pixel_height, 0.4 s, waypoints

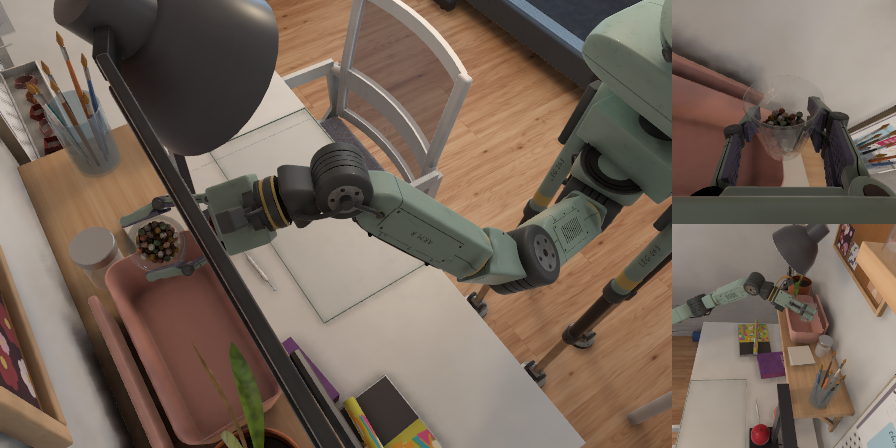R -206 583 345, -94 29 -20, -34 -59 73, 60. Camera 1086, 3 84 55, 100 -3 0

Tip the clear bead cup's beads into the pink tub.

R143250500533490509488
